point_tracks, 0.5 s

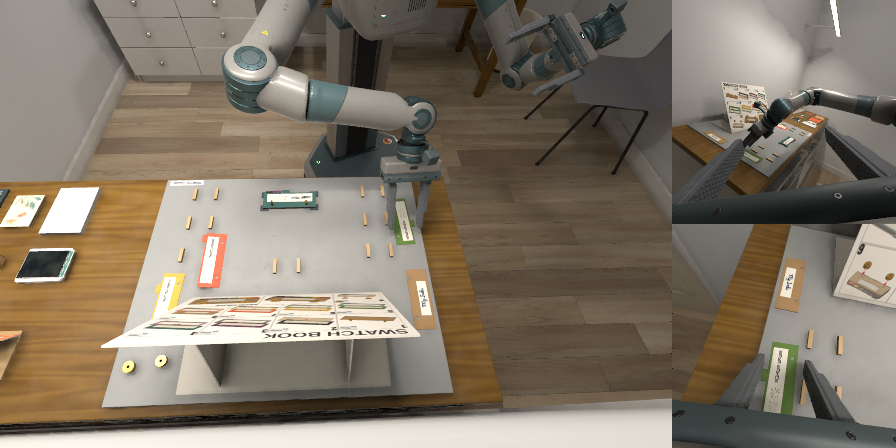R 172 -3 803, 2 87 49, -100 7 -7, 61. L 440 -372 747, -88 43 -20, -45 -89 7, 128. Base. Camera 722, 2 -52 -86
0: (408.4, 176.5, 0.743)
1: (420.0, 220.7, 0.805)
2: (388.1, 222.8, 0.800)
10: (562.8, 46.1, 0.771)
11: (509.1, 35.6, 0.752)
12: (540.5, 90.2, 0.742)
base: (0.000, 0.000, 0.000)

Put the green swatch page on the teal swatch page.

0: (407.8, 183.6, 0.752)
1: (419.2, 226.8, 0.814)
2: (387.7, 228.9, 0.808)
10: (562.7, 46.1, 0.771)
11: (509.1, 35.6, 0.752)
12: (540.5, 90.2, 0.742)
